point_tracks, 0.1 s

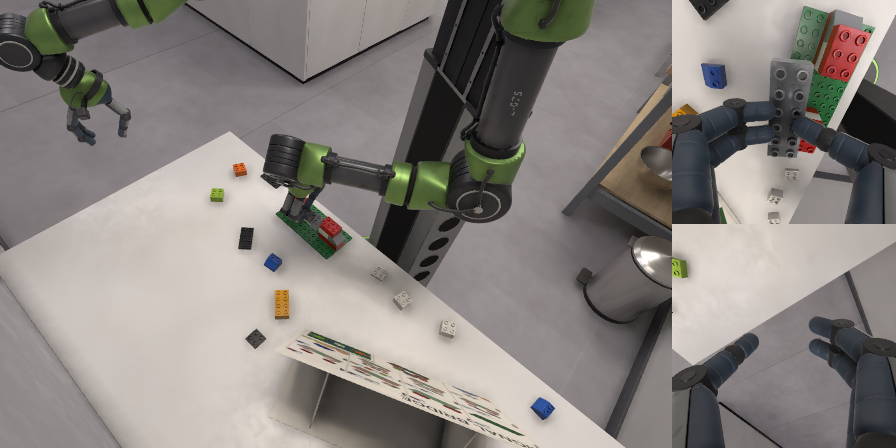R -518 -203 917, -10 59 80, -93 22 -28, 46, tips 0 -33 146, 12 31 146, -12 31 146. L -77 -30 967, -11 60 79, 58 -61 55, 14, tips 0 16 129, 12 -16 131, -12 -16 131. Base. Camera 1629, 11 -60 -80
0: (83.5, 87.0, 0.820)
1: (120.6, 130.4, 0.926)
2: (88.3, 135.1, 0.907)
3: (0.000, -0.033, 0.146)
4: (0.012, 0.031, 0.146)
5: (-0.012, 0.031, 0.146)
10: (305.3, 175.4, 0.872)
11: (306.9, 206.1, 0.976)
12: (297.9, 214.8, 0.958)
13: (0.000, 0.016, 0.129)
14: (0.012, -0.016, 0.131)
15: (-0.012, -0.016, 0.131)
base: (0.000, 0.000, 0.000)

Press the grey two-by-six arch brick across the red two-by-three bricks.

0: (83.4, 87.0, 0.820)
1: (120.5, 130.4, 0.926)
2: (88.3, 135.2, 0.907)
3: (0.000, -0.033, 0.145)
4: (0.012, 0.030, 0.146)
5: (-0.012, 0.030, 0.146)
10: (316.7, 170.0, 0.902)
11: (316.0, 202.2, 1.003)
12: (310.3, 206.4, 0.993)
13: (0.000, 0.006, 0.123)
14: (0.012, -0.008, 0.128)
15: (-0.012, -0.009, 0.128)
